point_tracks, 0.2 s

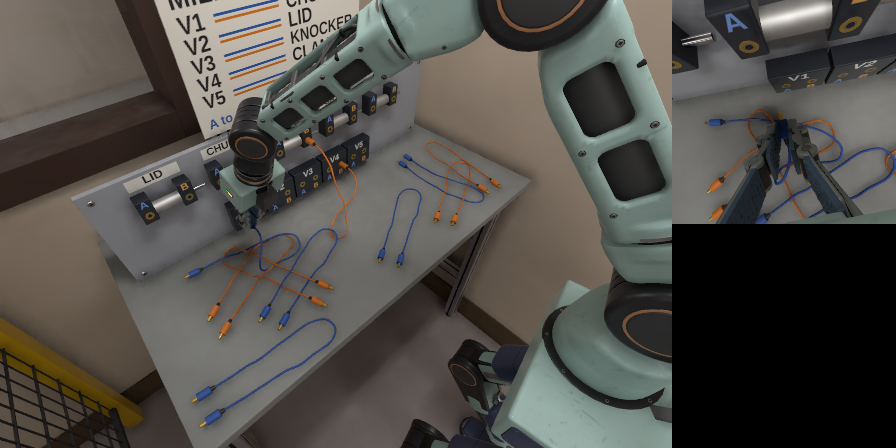R -183 -9 718, -25 44 86, 70 -53 48, 12. Camera 1420, -4 -69 -72
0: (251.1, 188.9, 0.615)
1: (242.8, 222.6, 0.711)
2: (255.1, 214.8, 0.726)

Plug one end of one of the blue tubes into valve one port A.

0: (249.6, 192.3, 0.647)
1: (245.7, 221.1, 0.749)
2: (253.5, 216.8, 0.757)
